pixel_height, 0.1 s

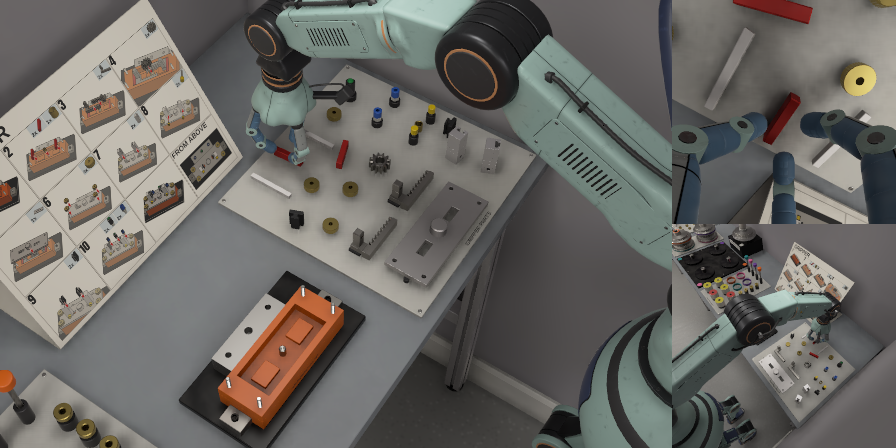R -76 1114 952, -1 100 1, -49 0 -87, 30, tips 0 -23 147, 20 11 146, -20 11 147. Base. Camera 1153, 0 81 58, 100 0 0

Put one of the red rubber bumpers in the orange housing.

R286147032500500499501t500500500i501500500m499500500 B500500500
